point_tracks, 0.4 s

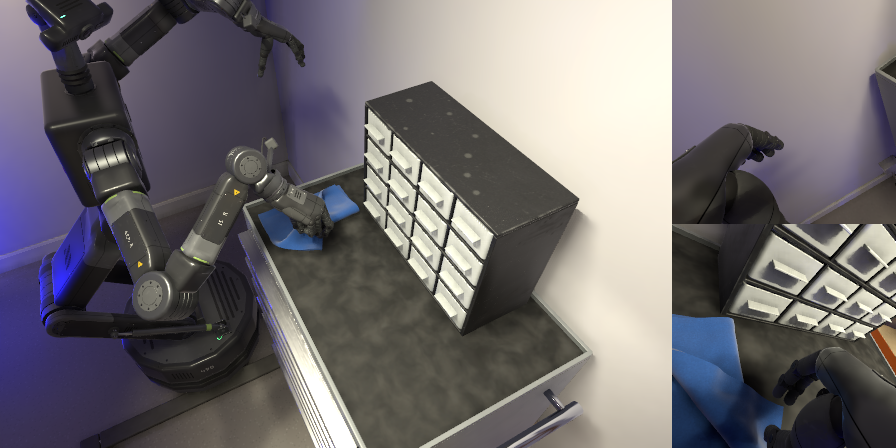R -57 13 1007, 7 67 74, 98 8 -17, 28, tips 15 25 124, 24 68 125, 6 68 125, -10 40 66, -22 39 59. L -146 -418 1192, 3 67 74, -90 35 -27, 96, tips 15 12 123, 21 -106 124, 4 -106 125, -13 -107 122, -28 -104 102. Camera 796, -4 -67 -74
0: (303.4, 189.9, 0.919)
1: (299.5, 227.8, 1.011)
2: (320.3, 229.6, 1.003)
3: (0.015, 0.025, 0.124)
4: (0.024, 0.068, 0.125)
5: (0.006, 0.068, 0.125)
6: (-0.010, 0.040, 0.066)
7: (-0.022, 0.039, 0.059)
10: (274.2, 20.9, 1.104)
11: (259.7, 71.7, 1.176)
12: (300.2, 60.8, 1.208)
13: (0.015, 0.012, 0.123)
14: (0.021, -0.106, 0.124)
15: (0.004, -0.106, 0.125)
16: (-0.013, -0.107, 0.122)
17: (-0.028, -0.104, 0.102)

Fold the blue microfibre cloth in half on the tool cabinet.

0: (306.9, 202.1, 0.939)
1: (303.0, 238.5, 1.031)
2: (323.6, 239.7, 1.024)
4: (0.024, 0.069, 0.125)
5: (0.006, 0.069, 0.125)
7: (-0.022, 0.040, 0.060)
10: (274.0, 20.7, 1.104)
11: (259.5, 71.6, 1.176)
12: (300.0, 60.7, 1.208)
